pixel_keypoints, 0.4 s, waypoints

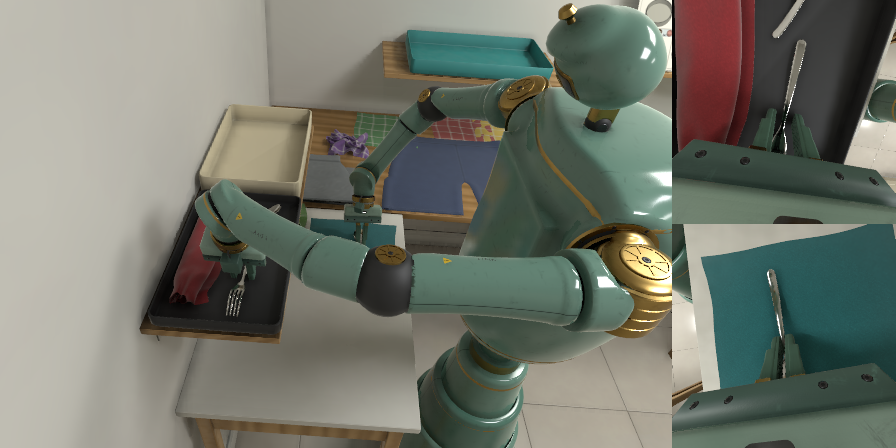R 77 62 1422, -4 97 25, -100 -3 -4, 6. L -181 94 899, -3 56 82, 99 10 -3, 24. Base. Camera 1028, 5 -73 -68

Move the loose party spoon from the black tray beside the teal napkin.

R526472499530528500517528499 L398521500417572500397568500 B500500500
